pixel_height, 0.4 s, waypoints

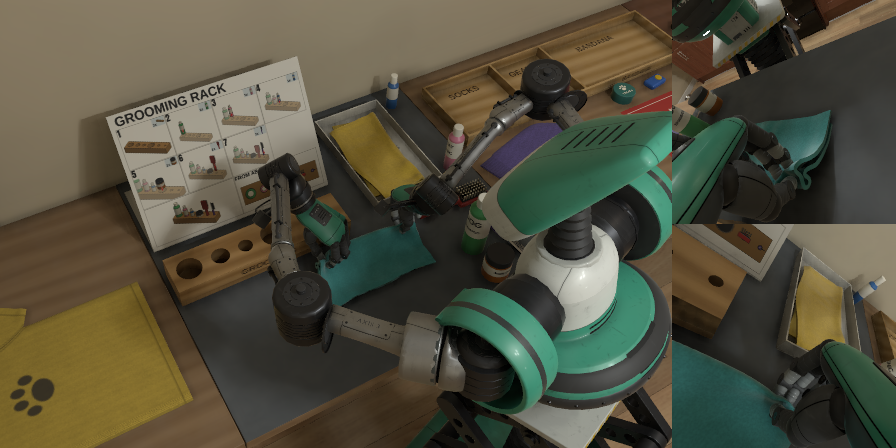R 174 1234 1011, 2 100 -5, -30 5 95, 5, tips 16 39 122, 21 58 124, 4 60 124, -13 56 122, -28 58 109. L 10 1232 919, 2 100 -1, -89 3 46, 3, tips 16 -42 121, 21 -60 125, 4 -59 124, -13 -56 122, -28 -58 110. Base. Camera 1272, 2 77 63, 100 -3 0

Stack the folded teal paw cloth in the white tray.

R403220059500500500495t501511496i500494498m500497499r500501500l500500500 L324253060500500500497t501493498i499508497m500502499r500500500l500501500 B500500500
